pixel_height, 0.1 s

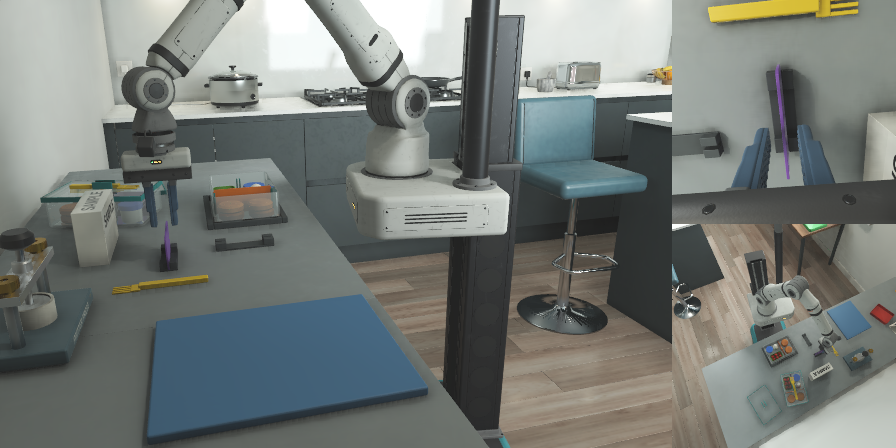R -309 302 951, 0 100 0, -97 0 -25, 24. Base. Camera 383, -1 32 95, 100 2 0

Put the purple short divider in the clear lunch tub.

R164223071500500500500 B500500500
